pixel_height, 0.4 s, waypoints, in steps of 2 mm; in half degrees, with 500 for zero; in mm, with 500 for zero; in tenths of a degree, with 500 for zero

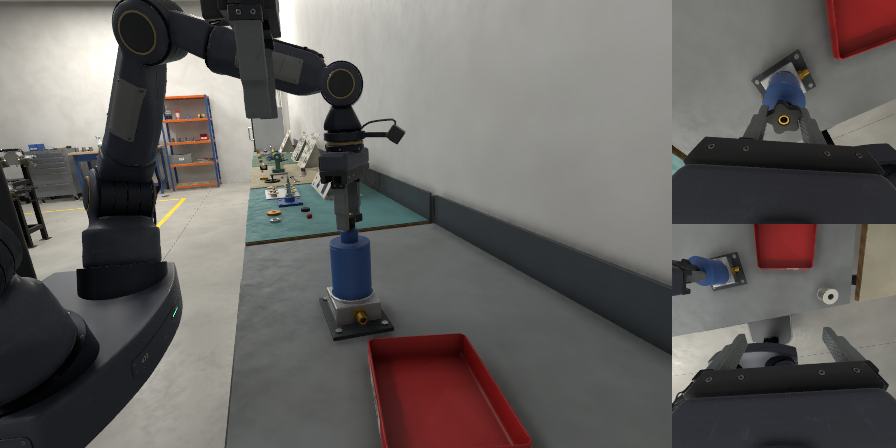R -73 -16 385, 0 100 0, 11 0 -99, 110. L 12 173 623, 0 100 0, -40 0 -91, 44. Base. Camera 1205, -2 28 96, 100 6 0

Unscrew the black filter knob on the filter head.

R262105611500500500500 L347218516500500500520 B500500500
